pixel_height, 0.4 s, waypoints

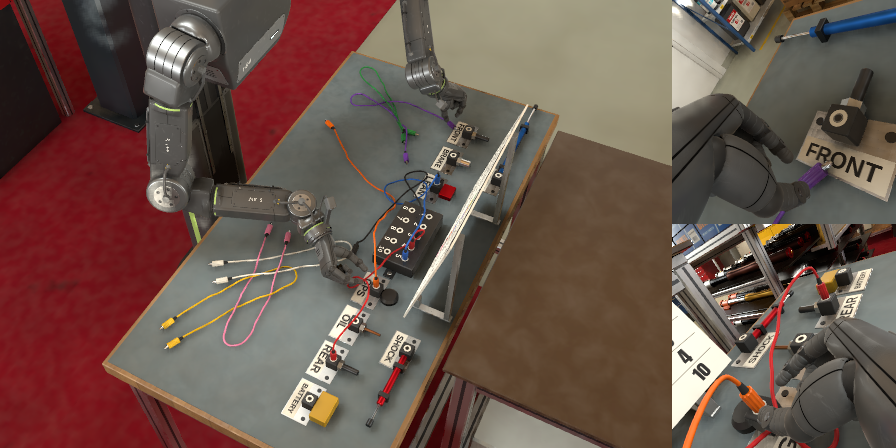R 14 1327 922, 88 40 -26, -30 4 -95, 11, tips 13 23 104, 13 56 105, 5 36 62, -8 34 55, -18 33 50. L 266 1342 1433, 0 100 0, -88 0 -48, 10, tips 13 -23 104, 13 -55 106, 6 -36 62, -8 -34 55, -18 -33 50. Base. Camera 1381, -2 78 63, 100 3 0

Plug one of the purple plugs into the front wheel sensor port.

R360273053500500500501t500501500i500500500m500500500r500501499l500500499 L450122010500500500501t500500500i500500500m500500500r500500500l500500499 B500500500
